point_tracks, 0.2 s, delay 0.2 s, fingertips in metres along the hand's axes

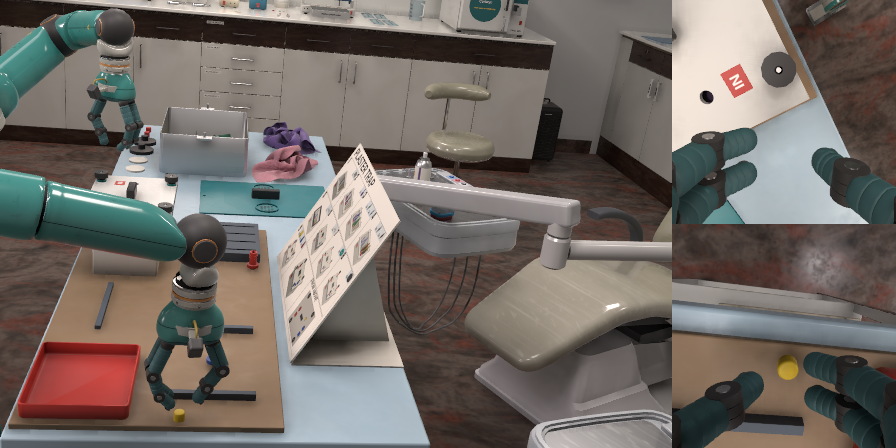R -214 239 1154, -15 92 35, -95 -3 -32, 24, tips 0 -21 145, 12 20 147, -12 20 146. L -463 -175 1719, -11 92 37, -91 -24 33, 33, tips 0 26 145, 12 -25 146, -12 -24 146. Base. Camera 720, 10 -92 -37
0: (190.4, 317.4, 1.112)
1: (198.6, 392.5, 1.161)
2: (166.8, 393.5, 1.147)
3 thumb: (0.000, -0.021, 0.145)
4 index: (0.012, 0.020, 0.147)
5 middle: (-0.012, 0.020, 0.146)
10: (113.8, 82.8, 1.674)
11: (102.9, 136.9, 1.727)
12: (123.9, 142.1, 1.710)
13 thumb: (0.000, 0.026, 0.145)
14 index: (0.012, -0.025, 0.146)
15 middle: (-0.012, -0.024, 0.146)
base: (0.000, 0.000, 0.000)

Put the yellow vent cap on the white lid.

0: (188.3, 331.8, 1.124)
1: (196.2, 405.6, 1.173)
2: (165.3, 406.7, 1.159)
3 thumb: (0.000, -0.020, 0.145)
4 index: (0.012, 0.018, 0.147)
5 middle: (-0.012, 0.018, 0.146)
10: (113.9, 82.9, 1.674)
11: (103.0, 136.9, 1.727)
12: (124.0, 142.1, 1.710)
